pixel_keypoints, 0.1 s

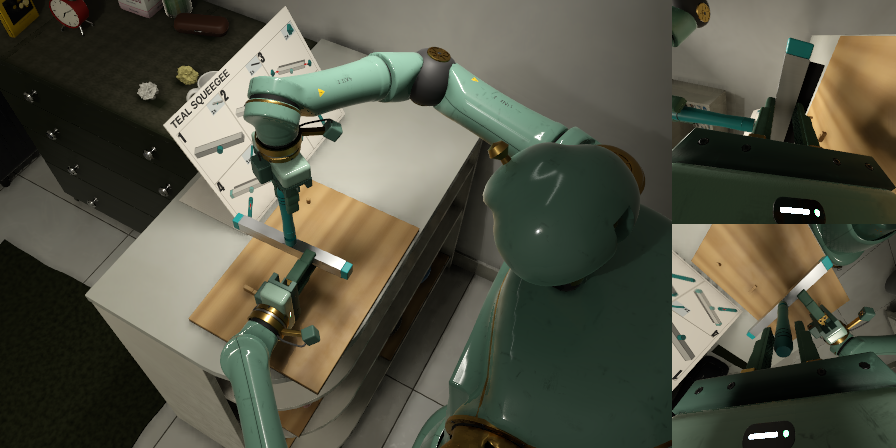R -83 -43 1013, 2 59 81, 51 69 -51, 30. L -50 69 1108, 48 -72 50, 2 58 82, 25. Base. Camera 1090, -2 -57 -82

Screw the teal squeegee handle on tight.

R442384501438448497461469504 L438633500473559491472550509 B500500500
